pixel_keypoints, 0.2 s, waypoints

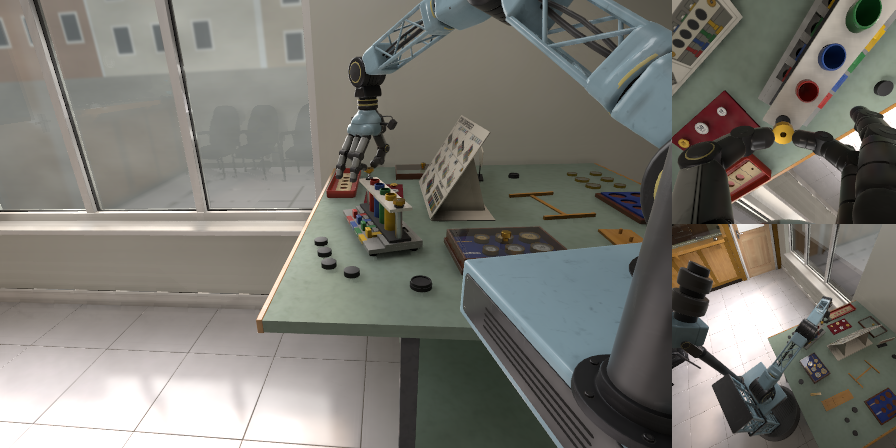R 102 -173 1166, 5 93 37, -75 28 -60, 21, tips 0 -24 158, 30 95 176, 0 20 160, -30 95 176. Base. Camera 441, -5 -93 -38

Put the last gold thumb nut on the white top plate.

R531357501535415496528417506t500507497i500500500m500490495r500500500 B500500500
